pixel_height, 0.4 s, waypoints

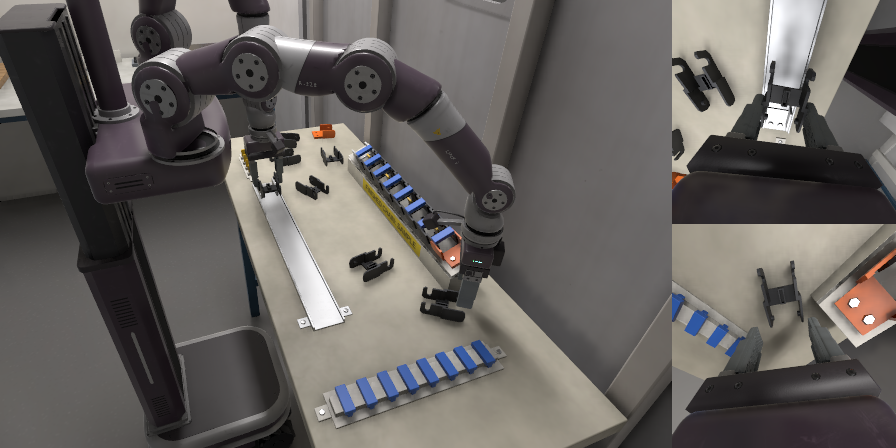R 261 587 600, 0 100 0, 26 0 97, 65. L -174 587 1003, 0 100 0, -93 0 -35, 55. Base. Camera 658, 1 59 81, 100 -2 0

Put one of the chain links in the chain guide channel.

R464288069 L267178070499500500490 B500500500
